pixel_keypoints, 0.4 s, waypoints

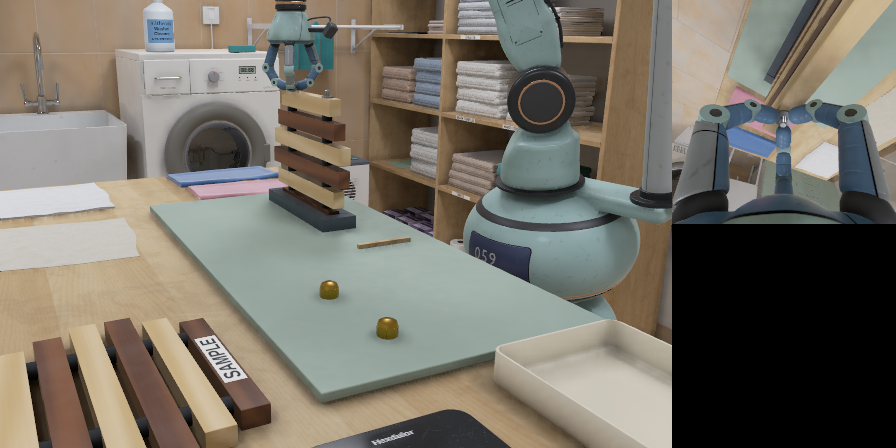R -87 -262 1335, -1 96 28, -88 13 -47, 15, tips 0 -16 132, 13 7 132, -14 7 132. Base. Camera 363, 1 -96 -28

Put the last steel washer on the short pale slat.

R454205500466300502444300498t500493500i507504500m494504500
